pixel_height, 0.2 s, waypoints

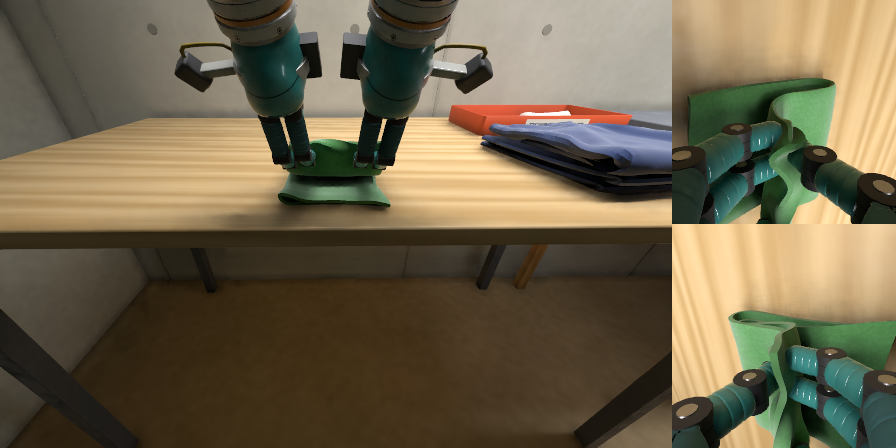R 43 91 329, -7 80 59, -6 59 -81, 0, tips 0 -8 146, 12 9 144, -12 9 146. L -47 91 330, 8 81 58, -4 -58 82, 0, tips 0 8 146, 12 -9 145, -12 -8 146. Base. Head 0 32. Camera 154, 0 53 85, 100 0 0

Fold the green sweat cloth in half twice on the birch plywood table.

R368148063501500499500t500531479i500480490m500475488 L299147064501500500500t500470480i500523490m500523488 B500500500
